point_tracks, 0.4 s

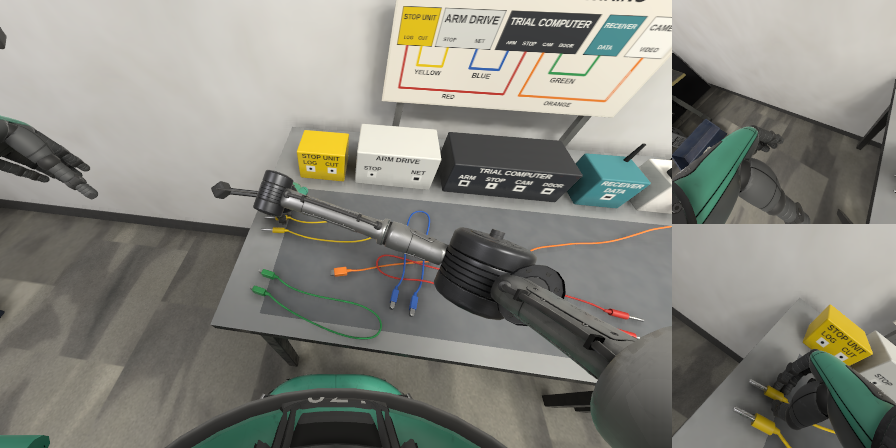R -129 -22 652, -8 59 80, 7 -80 59, 12, tips 15 32 124, 24 58 126, 7 60 125, -10 40 66, -21 39 60. L -404 -72 410, 32 53 78, 70 42 -58, 96, tips 15 12 123, 21 -106 124, 4 -106 125, -13 -107 122, -28 -104 102. Base. Head 0 49. Camera 527, 0 -59 -80
0: (279.7, 180.2, 0.556)
1: (282.9, 219.3, 0.643)
2: (285.2, 209.5, 0.661)
3: (0.015, 0.032, 0.124)
4: (0.024, 0.058, 0.126)
5: (0.007, 0.060, 0.125)
6: (-0.010, 0.040, 0.066)
7: (-0.021, 0.039, 0.060)
10: (-25.2, 112.3, 0.316)
11: (86.7, 190.5, 0.377)
12: (77.4, 166.9, 0.444)
13: (0.015, 0.012, 0.123)
14: (0.021, -0.106, 0.124)
15: (0.004, -0.106, 0.125)
16: (-0.013, -0.107, 0.122)
17: (-0.028, -0.104, 0.102)
base: (0.000, 0.000, 0.000)
head: (-0.001, 0.848)

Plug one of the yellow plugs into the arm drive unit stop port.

0: (280.2, 181.4, 0.558)
1: (283.4, 220.2, 0.645)
2: (285.6, 210.9, 0.663)
3: (0.015, 0.030, 0.124)
4: (0.023, 0.058, 0.125)
5: (0.006, 0.052, 0.126)
10: (-25.0, 112.2, 0.317)
11: (86.8, 190.4, 0.377)
12: (77.5, 166.8, 0.444)
head: (-0.002, 0.847)
